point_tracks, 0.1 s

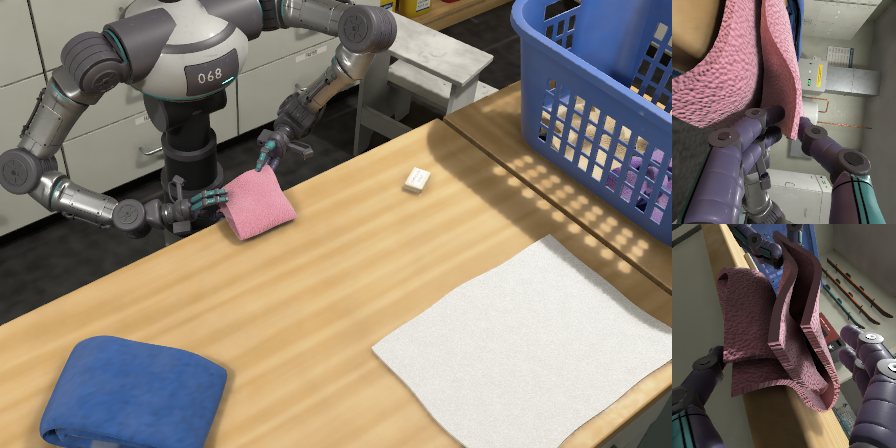R -197 -35 1527, 99 -15 -1, -7 -36 -93, 65, tips 0 -38 96, 8 38 97, -8 38 97. L -139 -96 1545, -38 70 -60, 2 -64 -77, 4, tips 0 10 98, 8 -5 98, -8 -5 99. Camera 1076, 5 -70 -71
0: (160.0, 214.0, 1.528)
1: (229.9, 212.4, 1.566)
2: (221.0, 194.5, 1.487)
3: (0.000, -0.038, 0.096)
4: (0.008, 0.038, 0.097)
5: (-0.008, 0.038, 0.097)
10: (285.8, 128.6, 1.618)
11: (258.4, 165.8, 1.536)
12: (259.0, 175.0, 1.555)
13: (0.000, 0.010, 0.098)
14: (0.008, -0.005, 0.098)
15: (-0.008, -0.005, 0.099)

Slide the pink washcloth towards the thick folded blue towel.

0: (160.5, 209.3, 1.523)
1: (230.1, 213.5, 1.565)
2: (223.8, 190.3, 1.490)
3: (0.000, -0.039, 0.095)
4: (0.008, 0.037, 0.097)
10: (285.8, 128.6, 1.618)
11: (258.5, 166.6, 1.538)
12: (259.0, 174.2, 1.553)
13: (0.000, -0.007, 0.090)
14: (0.008, 0.007, 0.092)
15: (-0.008, 0.009, 0.092)
